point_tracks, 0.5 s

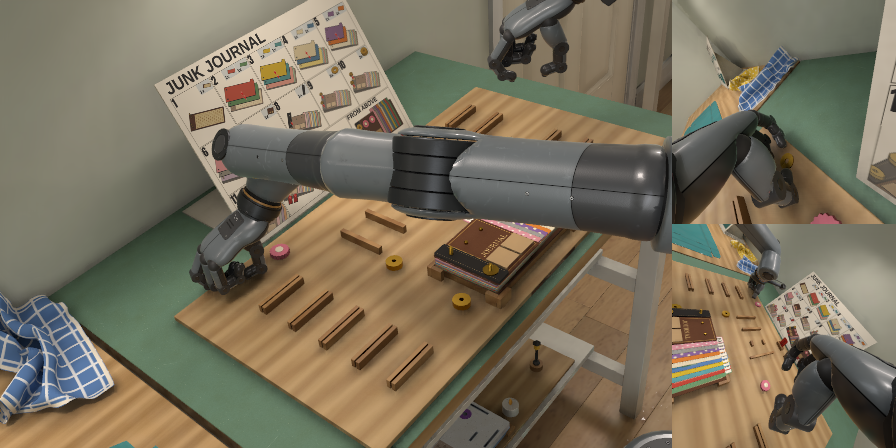R 294 -225 1189, 14 78 61, -98 3 17, 21, tips 17 21 107, 26 72 109, 6 44 75, -13 41 67. L -155 92 1187, 13 79 61, 89 -36 29, 18, tips 17 -22 107, 26 -70 109, 6 -43 75, -13 -40 67. Base. Camera 1581, -14 -78 -61
0: (528.2, 1.0, 1.116)
1: (540.6, 75.0, 1.186)
2: (513.2, 76.8, 1.193)
3: (0.017, 0.021, 0.107)
4: (0.026, 0.072, 0.109)
5: (0.006, 0.044, 0.075)
6: (-0.013, 0.041, 0.067)
10: (216.7, 221.3, 1.114)
11: (245.1, 278.4, 1.192)
12: (222.3, 287.8, 1.181)
13: (0.017, -0.022, 0.107)
14: (0.026, -0.070, 0.109)
15: (0.006, -0.043, 0.075)
16: (-0.013, -0.040, 0.067)
base: (0.000, 0.000, 0.000)

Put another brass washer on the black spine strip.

0: (528.0, 1.1, 1.116)
1: (540.5, 75.1, 1.186)
2: (513.1, 76.9, 1.193)
3: (0.017, 0.020, 0.108)
4: (0.027, 0.072, 0.109)
6: (-0.014, 0.041, 0.067)
10: (216.9, 222.0, 1.115)
11: (242.5, 280.2, 1.192)
12: (225.3, 287.4, 1.184)
13: (0.017, -0.027, 0.107)
14: (0.026, -0.061, 0.109)
